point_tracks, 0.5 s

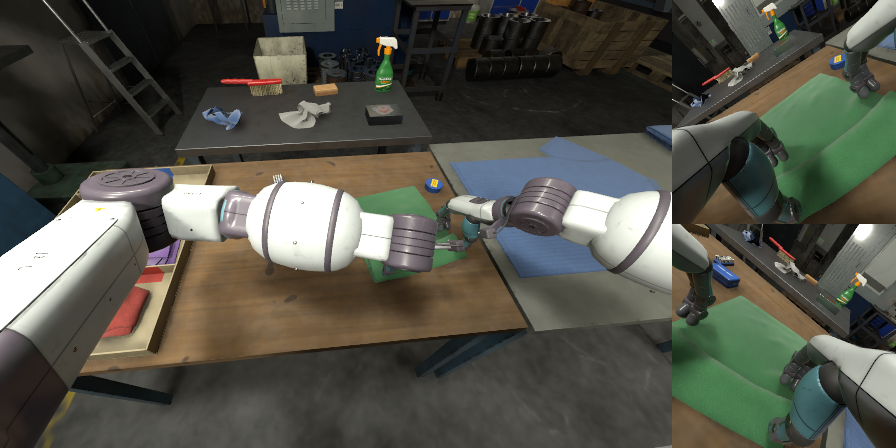R 318 32 697, 0 64 77, -33 -73 60, 52, tips 21 22 153, 30 95 154, 6 94 154. L 116 82 652, 0 64 77, 20 75 -63, 59, tips 21 -15 154, 29 -94 155, 6 -95 155. Base. Head -6 50. Camera 1407, 0 -64 -77
0: (467.8, 204.2, 0.604)
1: (458.4, 244.7, 0.675)
2: (442.6, 224.9, 0.718)
3: (0.021, 0.022, 0.153)
4: (0.030, 0.095, 0.154)
5: (0.006, 0.094, 0.154)
10: (387.1, 225.2, 0.560)
11: (384.9, 267.9, 0.628)
12: (375.4, 242.3, 0.677)
13: (0.021, -0.015, 0.154)
14: (0.029, -0.094, 0.155)
15: (0.006, -0.095, 0.155)
base: (0.000, 0.000, 0.000)
head: (-0.099, 0.881)

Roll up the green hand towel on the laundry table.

0: (465.1, 210.5, 0.620)
1: (455.4, 248.3, 0.693)
2: (441.6, 230.5, 0.732)
3: (0.022, 0.026, 0.153)
4: (0.030, 0.090, 0.154)
5: (0.006, 0.091, 0.154)
10: (385.3, 231.1, 0.575)
11: (382.7, 270.2, 0.646)
12: (374.9, 248.5, 0.689)
13: (0.021, -0.024, 0.153)
14: (0.029, -0.090, 0.155)
15: (0.006, -0.092, 0.154)
